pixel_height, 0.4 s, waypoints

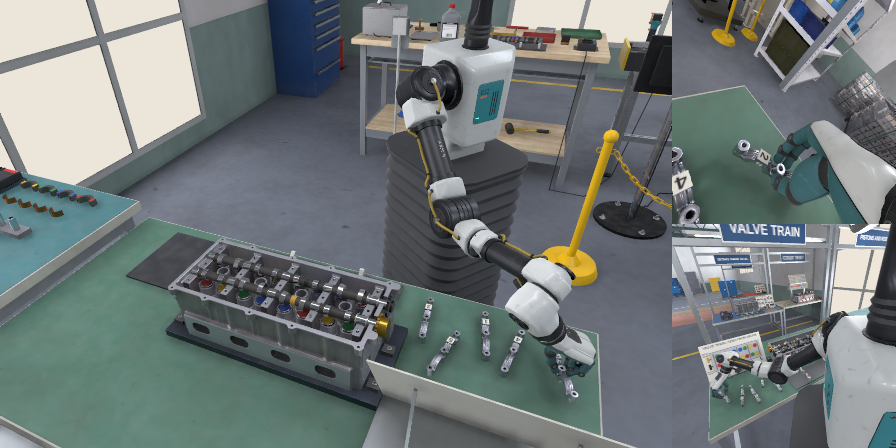R 461 816 629, 4 100 -1, 100 -4 -2, 12, tips 15 33 124, 24 60 125, 6 60 125, -9 40 60, -20 38 54. Base. Camera 853, -1 57 82, 100 3 0

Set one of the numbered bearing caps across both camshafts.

R581315191500500500488t501510497i499494498m500495498r500500500l500500501 B500500500
